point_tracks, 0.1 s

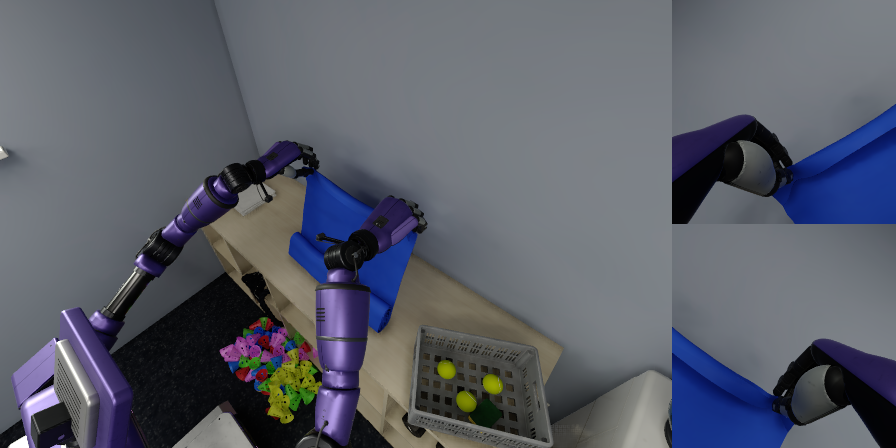R 227 1 1109, 50 18 85, 49 -86 -11, 3, tips 27 71 218, 38 99 221, 7 101 219, -22 93 213, -48 96 191. L -112 -226 1361, 50 18 84, -50 86 11, 1, tips 27 -83 215, 37 -112 219, 7 -108 220, -22 -106 213, -48 -109 191. Camera 2116, -8 -69 -72
0: (387.7, 216.5, 1.007)
1: (398.7, 226.1, 1.110)
2: (402.1, 220.3, 1.108)
3: (0.027, 0.071, 0.218)
4: (0.038, 0.099, 0.221)
5: (0.007, 0.101, 0.219)
6: (-0.022, 0.093, 0.213)
7: (-0.048, 0.096, 0.191)
10: (291.2, 160.2, 1.260)
11: (307.5, 172.2, 1.362)
12: (309.9, 167.8, 1.360)
13: (0.027, -0.083, 0.215)
14: (0.037, -0.112, 0.219)
15: (0.007, -0.108, 0.220)
16: (-0.022, -0.106, 0.213)
17: (-0.048, -0.109, 0.191)

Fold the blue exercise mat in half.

0: (389.2, 208.5, 0.984)
1: (403.1, 215.0, 1.085)
2: (405.9, 209.7, 1.080)
3: (0.029, 0.099, 0.207)
4: (0.036, 0.077, 0.213)
5: (0.007, 0.095, 0.216)
7: (-0.048, 0.095, 0.191)
10: (290.3, 152.6, 1.237)
11: (308.8, 162.0, 1.338)
12: (310.8, 157.4, 1.334)
13: (0.030, -0.102, 0.207)
14: (0.036, -0.100, 0.216)
15: (0.007, -0.101, 0.217)
